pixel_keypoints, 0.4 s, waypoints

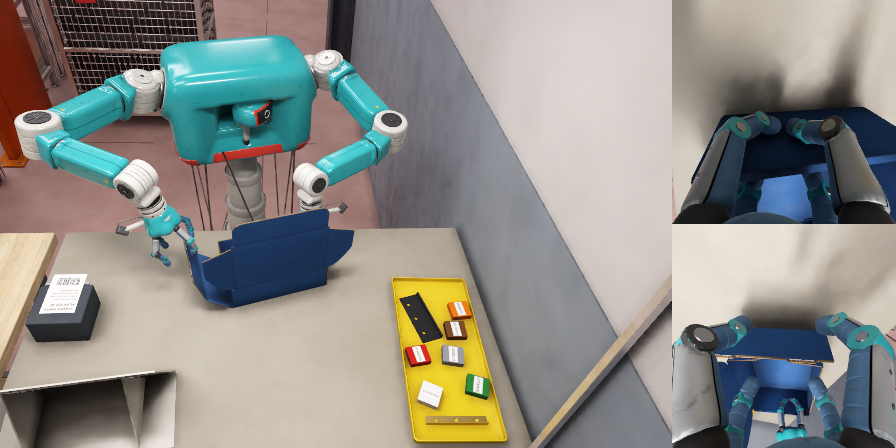R -379 58 1223, 21 70 68, 42 -69 59, 77, tips 0 -45 123, 45 0 123, 0 45 123, -45 0 123. L -63 63 1392, 0 81 58, 92 23 -32, 9, tips 0 12 121, 13 0 122, 0 -11 122, -12 0 122. Base. Camera 1061, 7 -71 -70

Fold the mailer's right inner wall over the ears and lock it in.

R297484531308559525335514528t500500500i500500500m500500500r499500500 L475485508479539509472537507t500476481i465500470m500536468r535500469 B500500500
